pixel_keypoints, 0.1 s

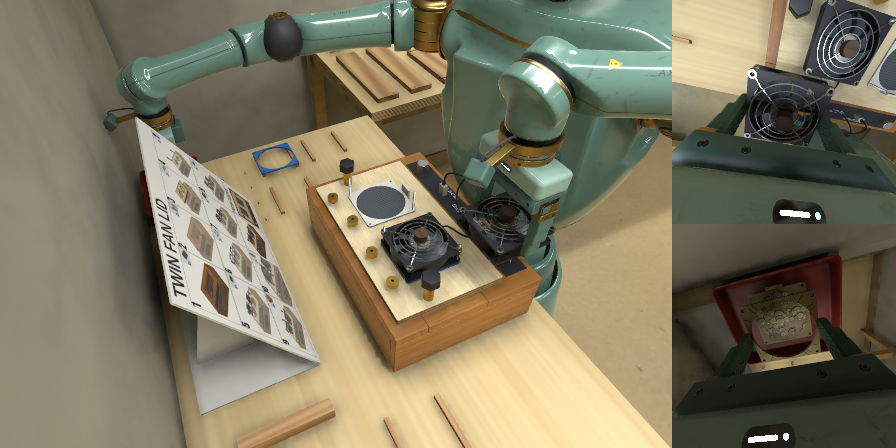R -357 -113 978, 0 72 70, -39 -64 66, 91. L 233 -2 618, 7 70 71, -39 -64 66, 91. Base. Camera 660, -6 -70 -71

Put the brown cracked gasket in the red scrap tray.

R325367520343455522337417514 L688391499644464494692534505 B500500500
